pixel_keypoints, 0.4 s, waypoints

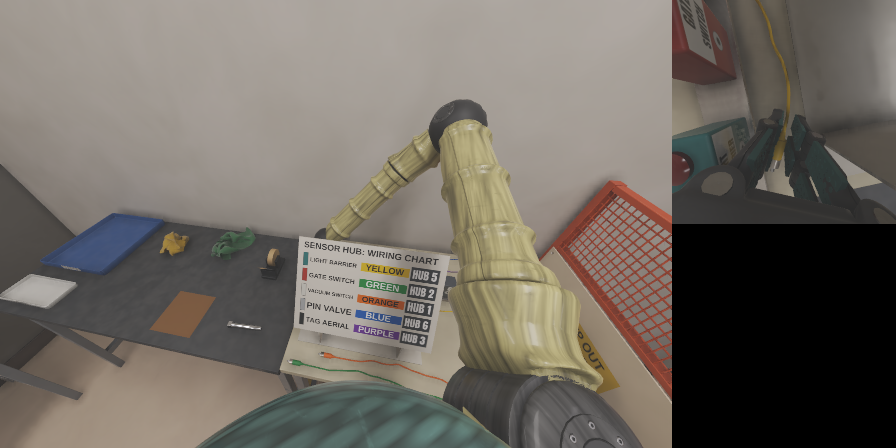R 7 244 890, 17 82 55, -61 53 -59, 14. Base. Camera 1680, 0 -76 -65

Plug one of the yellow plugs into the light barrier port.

R498555501503589487498591501 B500500500
